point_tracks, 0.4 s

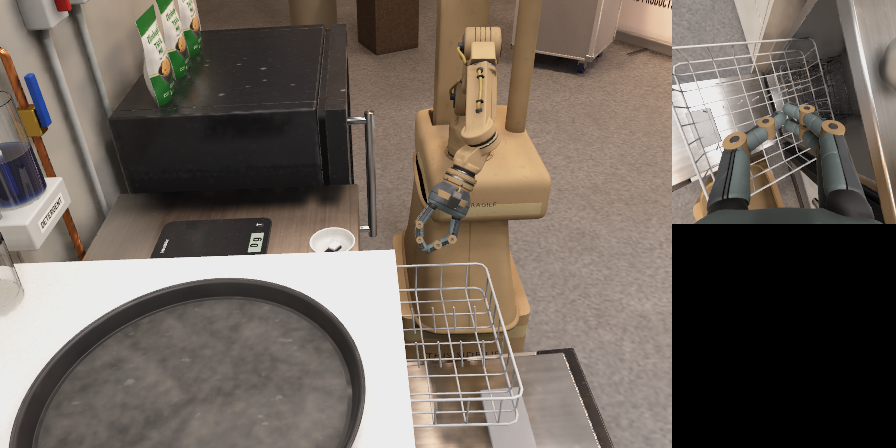R 173 43 1137, -42 90 12, -91 -42 1, 0, tips 0 -5 120, 10 6 122, -10 6 122. Camera 1413, -6 -82 -57
0: (454.3, 187.9, 1.123)
1: (431.3, 247.7, 1.137)
2: (421.7, 243.3, 1.137)
3: (0.000, -0.005, 0.120)
4: (0.010, 0.006, 0.122)
5: (-0.010, 0.006, 0.122)

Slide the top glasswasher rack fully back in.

0: (501.5, 219.0, 1.167)
1: (474.4, 274.3, 1.183)
2: (464.2, 268.5, 1.181)
3: (0.000, -0.010, 0.123)
4: (0.010, 0.009, 0.124)
5: (-0.010, 0.009, 0.124)
